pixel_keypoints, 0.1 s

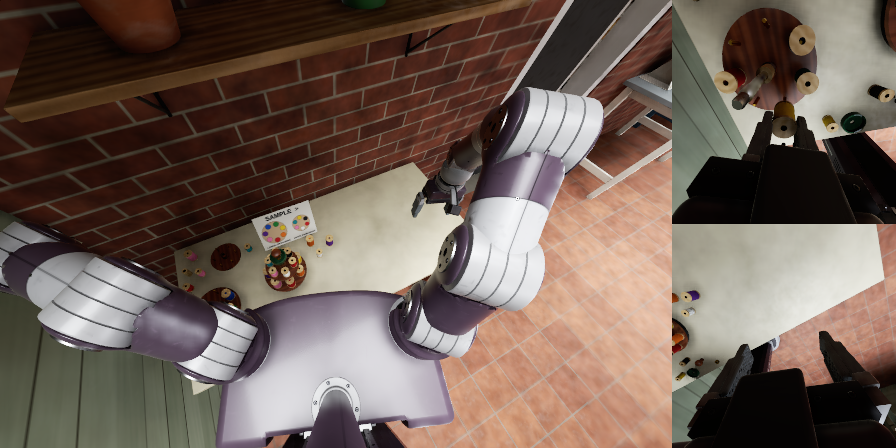R 295 -41 730, 0 51 86, 100 -8 5, 94. L -399 312 754, 0 51 86, 100 -2 1, 31. Base. Camera 1739, 0 -51 -86

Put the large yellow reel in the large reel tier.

R609441500 L358634510384643509371643509 B500500500
